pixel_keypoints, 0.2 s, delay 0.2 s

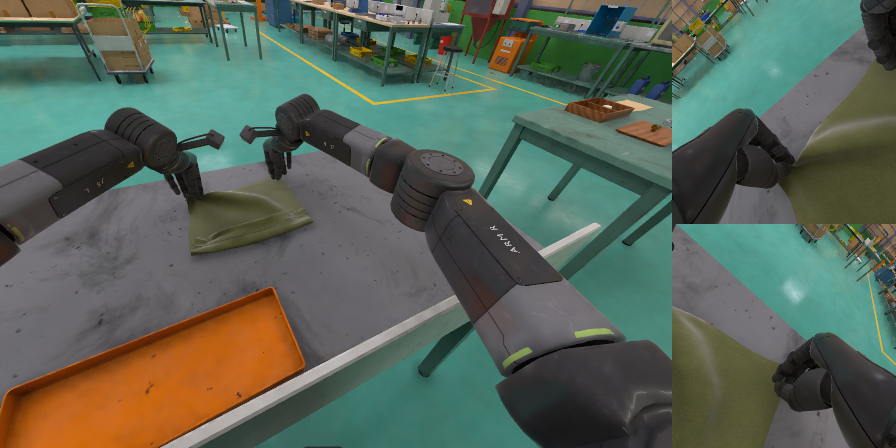R -162 -133 704, -8 72 69, -56 -61 57, 0, tips 14 45 123, 22 54 126, 4 54 125, -13 57 122, -28 59 110. L -330 -75 620, -3 70 72, 32 69 -65, 0, tips 7 -40 124, 18 -48 124, 3 -54 127, -12 -47 122, -28 -48 109. Base. Camera 428, 6 -72 -69

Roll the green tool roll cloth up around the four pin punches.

R434365503443436486433420517t501473501i499521499m500521501r500519499l501519499 L343384500t510472488i502513494m502512494r500500500l500500500 B500500500
